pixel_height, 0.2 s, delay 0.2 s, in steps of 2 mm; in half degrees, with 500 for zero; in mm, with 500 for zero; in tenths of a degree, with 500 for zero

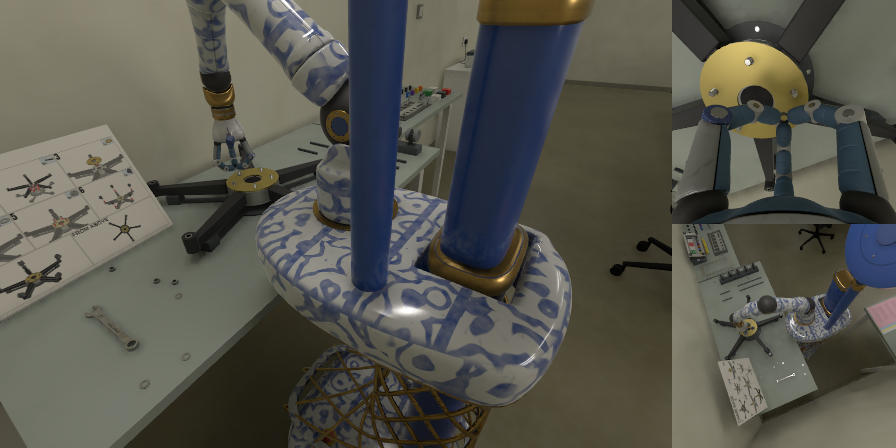R -304 402 889, 0 100 0, -98 0 18, 10, tips 0 -13 132, 12 6 132, -11 6 132. Base. Camera 1296, -2 56 83, 100 3 0

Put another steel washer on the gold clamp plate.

R257160442500500500490t500502498i496498497m504498497 B500500500
